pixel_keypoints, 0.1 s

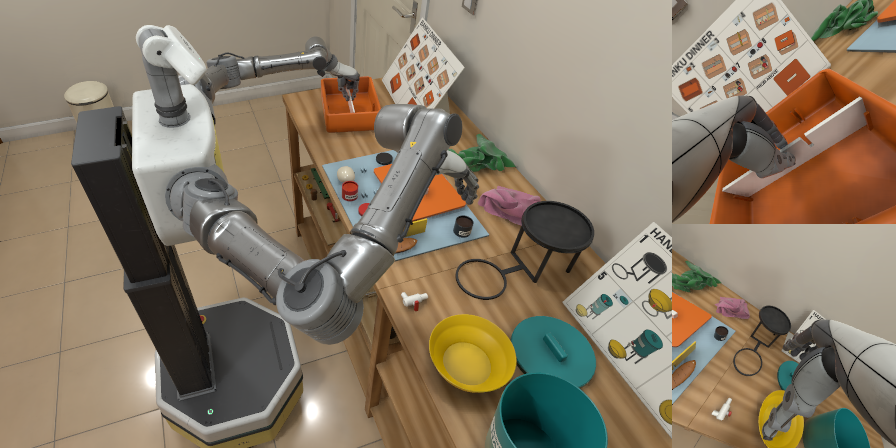R 210 -56 996, -1 70 72, 96 -20 20, 104, tips 9 -10 133, 25 112 135, 7 113 135, -11 113 131. L 55 -496 1866, 8 67 74, -99 14 -1, 0, tips 17 -42 134, 18 -58 135, 7 -48 68, -11 -47 60. Base. Camera 1919, 0 -69 -72

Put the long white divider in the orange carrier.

R609390500572467500626450500 L511270501t502488496i502512496m500500500r500500500
